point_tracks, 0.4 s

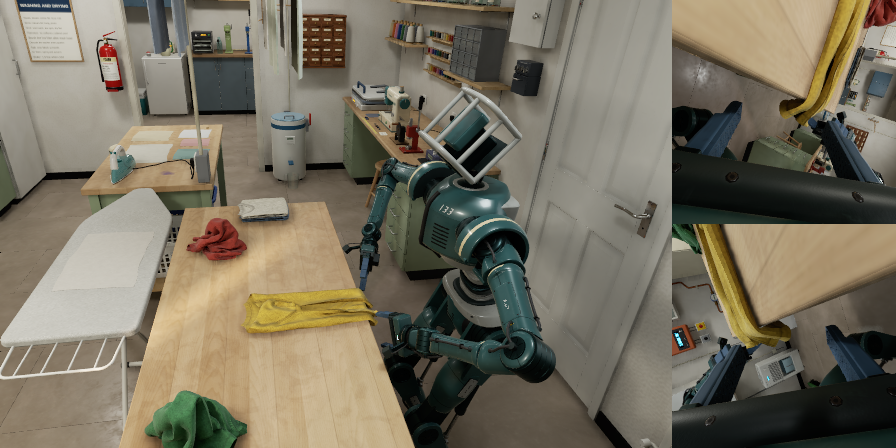R 94 201 1610, -19 81 -56, 2 57 82, 85. L 141 317 1376, -48 6 88, -17 -98 -3, 85. Base. Camera 1790, 2 -89 -46
0: (367.0, 251.6, 1.677)
1: (362.3, 273.2, 1.567)
2: (361.3, 287.1, 1.654)
10: (406.7, 335.0, 1.271)
11: (379.1, 311.6, 1.374)
12: (385.0, 345.8, 1.377)
base: (0.000, 0.000, 0.000)

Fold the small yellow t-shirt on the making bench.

0: (367.3, 257.5, 1.664)
1: (364.1, 279.9, 1.554)
2: (360.0, 293.1, 1.640)
10: (402.5, 331.9, 1.301)
11: (377.3, 309.0, 1.407)
12: (380.2, 343.3, 1.405)
